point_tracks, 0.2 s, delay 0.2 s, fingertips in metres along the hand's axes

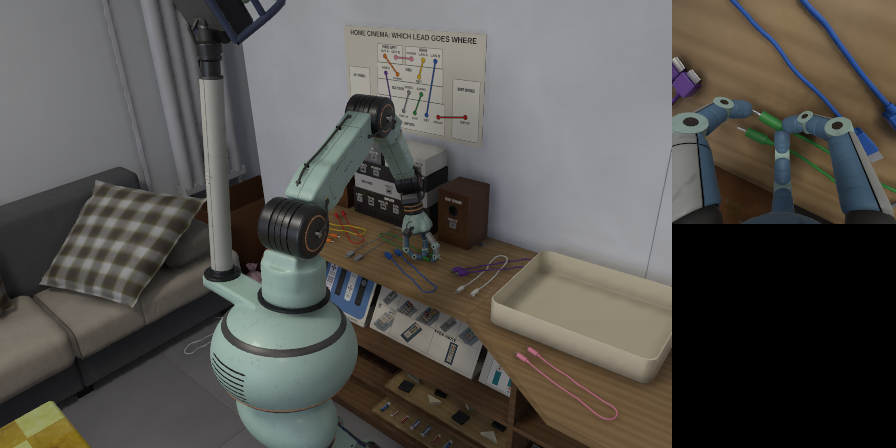R 271 105 1776, 21 94 26, -56 -10 82, 27, tips 0 -47 141, 8 2 137, -9 2 137. Base. Camera 923, -7 -89 -45
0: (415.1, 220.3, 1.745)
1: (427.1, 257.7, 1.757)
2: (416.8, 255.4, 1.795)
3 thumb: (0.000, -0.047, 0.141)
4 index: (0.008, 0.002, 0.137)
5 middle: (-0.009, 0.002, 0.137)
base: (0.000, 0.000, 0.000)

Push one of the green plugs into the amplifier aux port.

0: (415.3, 220.2, 1.744)
1: (425.5, 257.2, 1.762)
2: (418.5, 255.7, 1.788)
3 thumb: (0.000, -0.048, 0.142)
4 index: (0.001, 0.000, 0.134)
5 middle: (-0.001, 0.001, 0.135)
